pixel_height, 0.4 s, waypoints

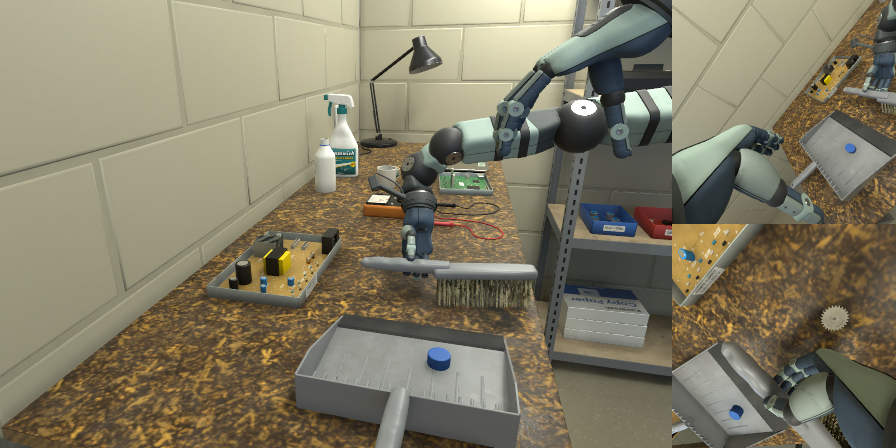R 122 336 701, -15 15 -98, 5 99 14, 16, tips 14 24 104, 19 52 105, 4 53 105, -10 54 102. L 205 82 419, -1 100 1, 96 1 -27, 81, tips 13 10 103, 18 -89 104, 3 -89 105, -11 -90 102. Camera 394, -1 35 94, 100 2 0

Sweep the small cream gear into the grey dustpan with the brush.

R413245080500500499485t506538479i497478489m500489495r500493498 L561144312500500500500
